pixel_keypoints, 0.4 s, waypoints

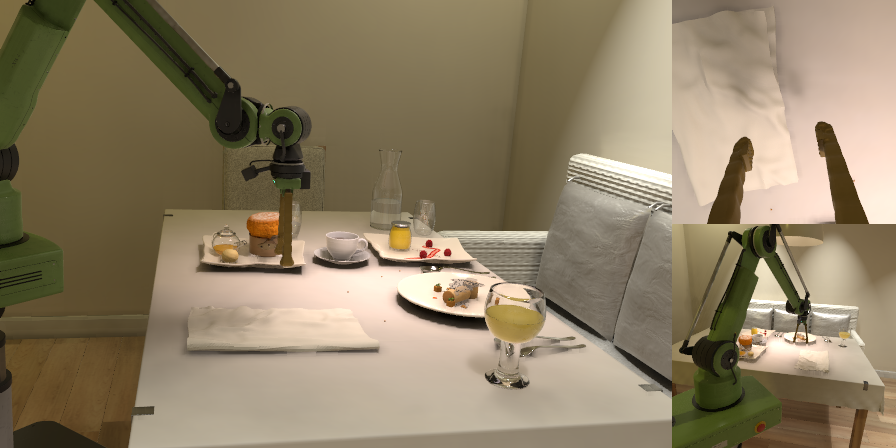R -105 59 1408, -5 97 22, -21 -23 95, 73. Camera 499, 6 -97 -22

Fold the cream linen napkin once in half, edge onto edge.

R414432488415532481411510495
